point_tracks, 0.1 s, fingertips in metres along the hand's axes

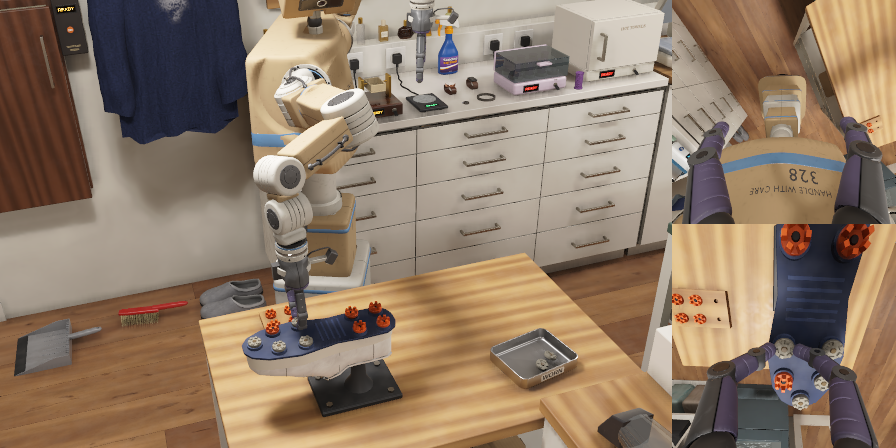R -74 183 1484, 5 86 50, 29 47 -83, 19, tips 0 -17 145, 0 18 146. L 212 -390 1895, 4 87 50, -14 50 -85, 126, tips 0 75 146, 0 -74 147. Base. Camera 1880, -4 -87 -50
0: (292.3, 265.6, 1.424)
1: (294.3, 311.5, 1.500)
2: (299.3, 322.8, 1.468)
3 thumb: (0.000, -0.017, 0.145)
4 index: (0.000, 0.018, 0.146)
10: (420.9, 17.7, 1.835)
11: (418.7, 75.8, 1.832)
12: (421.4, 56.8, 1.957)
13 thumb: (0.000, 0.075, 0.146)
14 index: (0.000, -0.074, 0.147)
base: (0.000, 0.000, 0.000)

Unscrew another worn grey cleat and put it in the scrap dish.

0: (292.1, 265.8, 1.423)
1: (295.1, 314.0, 1.493)
2: (298.1, 320.8, 1.474)
3 thumb: (0.000, -0.002, 0.139)
4 index: (0.000, -0.003, 0.138)
10: (420.8, 17.7, 1.835)
11: (418.6, 75.8, 1.832)
12: (421.4, 56.8, 1.957)
